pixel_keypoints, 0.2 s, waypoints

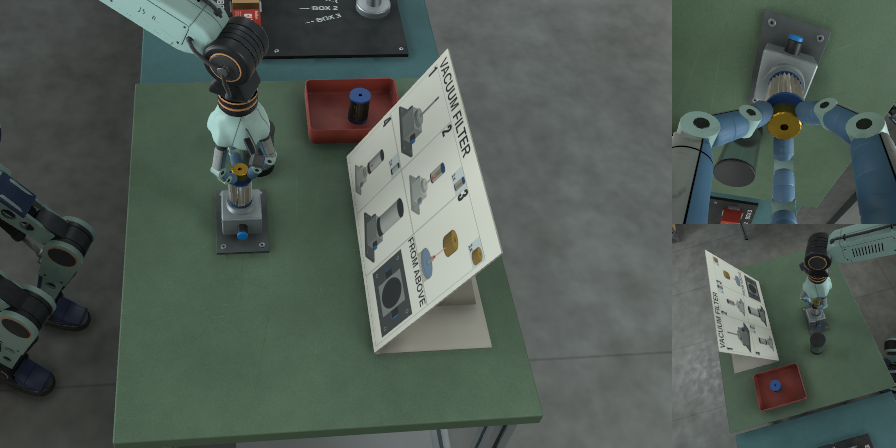R -156 -89 1404, -7 61 79, -99 -15 4, 22, tips 0 -19 146, 16 10 146, -17 9 147. Camera 1201, 6 -61 -79

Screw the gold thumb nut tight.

R402340500412419500395415499t500504499i495498498m504497498
